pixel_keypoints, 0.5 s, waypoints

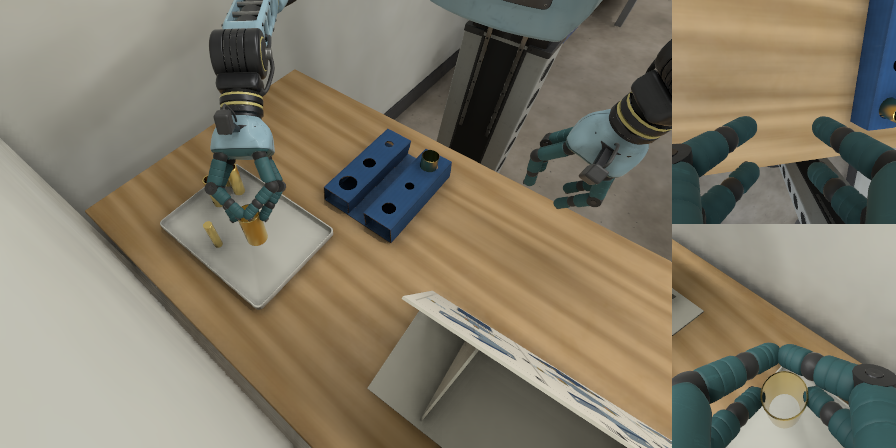R -129 -15 529, 2 100 6, -100 2 3, 0, tips 19 -9 127, 19 4 125, -19 22 131, -19 -22 131. L 326 -62 557, -17 41 90, -75 -64 15, 36, tips 19 27 132, 19 -26 131, -19 -26 131, -19 26 132. Base. Camera 594, -3 -56 -83

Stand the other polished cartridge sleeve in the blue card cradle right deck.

R460292584483404588471409583t500503499i500497499m500476490r500523491 L782361500699421500728453501i500500500m500500499r500500500 B500500500
